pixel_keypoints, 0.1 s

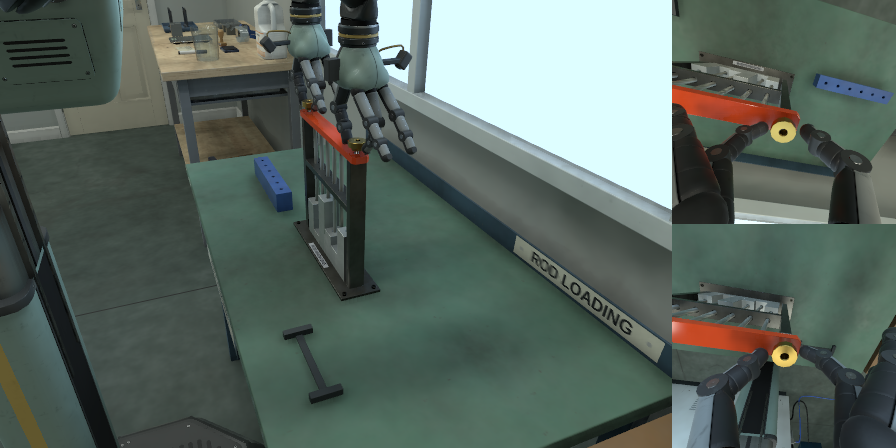R 34 -137 790, 1 87 49, 57 40 -72, 35, tips 0 -28 145, 23 103 129, 0 26 147, -23 101 130. L -55 -252 993, 1 87 50, -49 -43 76, 36, tips 0 28 145, 23 -103 129, 0 -26 146, -23 -100 132. Base. Camera 570, -1 -87 -49

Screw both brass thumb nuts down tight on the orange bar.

R521257501503367491537376511t500501500i500500500m500500500r500502498 L471221501463311491482317511t500500499i500500500m500500500r500497497 B500500500
